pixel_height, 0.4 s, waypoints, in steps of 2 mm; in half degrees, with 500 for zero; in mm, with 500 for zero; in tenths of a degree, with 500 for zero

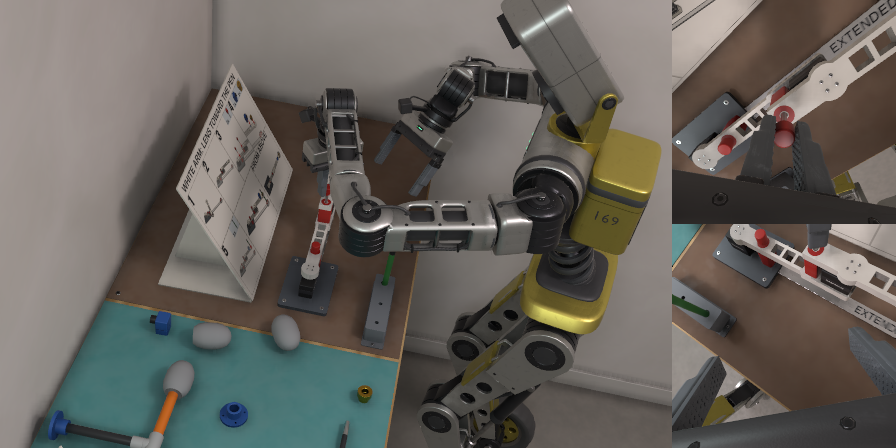R 252 1192 1448, -45 83 -33, -57 3 82, 108. L 112 1221 1420, 0 100 0, 89 0 46, 16. Base. Camera 2219, 7 68 73, 99 -10 0

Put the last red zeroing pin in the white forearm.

R397173513 L327190495500500500484
